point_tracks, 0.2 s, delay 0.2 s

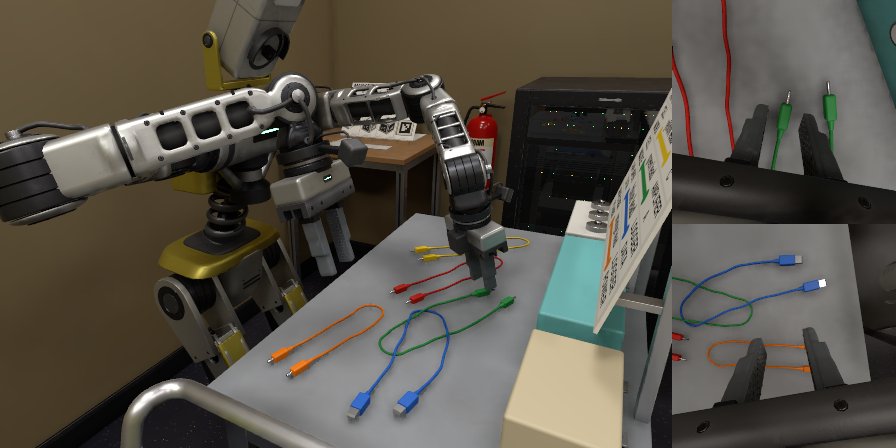R 0 46 605, 28 94 21, -51 33 -79, 36. L 267 98 841, 29 85 44, 34 34 -88, 31. Base. Camera 1292, -3 -93 -37
0: (308.2, 170.3, 0.580)
1: (345.7, 250.1, 0.628)
2: (323.7, 266.9, 0.583)
10: (471.5, 220.2, 0.788)
11: (490.7, 282.9, 0.818)
12: (473.4, 270.6, 0.863)
base: (0.000, 0.000, 0.000)

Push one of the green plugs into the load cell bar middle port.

10: (470.4, 228.4, 0.793)
11: (489.6, 290.3, 0.823)
12: (472.9, 278.0, 0.867)
